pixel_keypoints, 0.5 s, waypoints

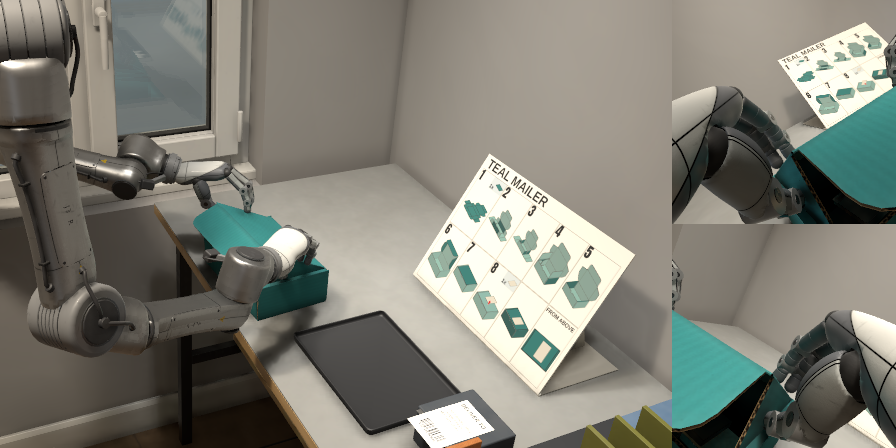R -89 74 1723, 9 41 91, 55 -78 30, 28, tips 15 28 134, 25 73 136, 6 72 135, -11 72 131. L -206 -26 1880, 52 79 31, -85 52 9, 30, tips 15 -26 135, 25 -72 135, 6 -72 135, -11 -72 131. Base. Camera 1775, 8 -87 -50

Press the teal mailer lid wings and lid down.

R451519489452571491469538491t500498500i500503499m500503500r500502500 L366398506391475504408459505t500500499i500497500m500497500r500497500 B500500500
